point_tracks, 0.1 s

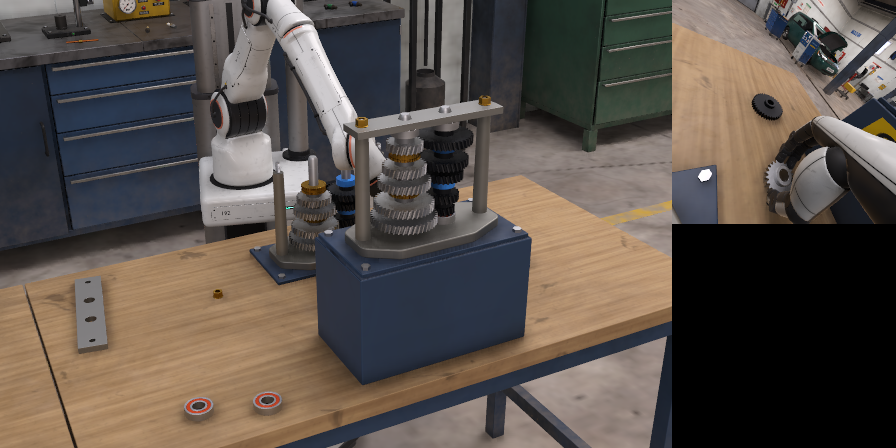R 175 89 1810, 2 90 43, 95 11 -29, 46, tips 22 32 176, 34 98 178, 8 100 178, -14 57 88, -30 57 79. Base. Camera 1676, -2 -90 -43
0: (421.7, 213.4, 1.759)
1: (404.9, 264.8, 1.819)
2: (436.6, 268.8, 1.800)
3: (0.022, 0.032, 0.176)
4: (0.034, 0.098, 0.178)
5: (0.008, 0.100, 0.178)
6: (-0.014, 0.057, 0.088)
7: (-0.030, 0.057, 0.079)
base: (0.000, 0.000, 0.000)

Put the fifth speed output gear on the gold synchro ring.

0: (421.8, 212.5, 1.758)
1: (408.5, 264.4, 1.817)
2: (433.2, 267.6, 1.802)
3: (0.025, 0.067, 0.166)
4: (0.032, 0.079, 0.173)
5: (0.008, 0.080, 0.172)
6: (-0.014, 0.058, 0.084)
7: (-0.030, 0.057, 0.076)
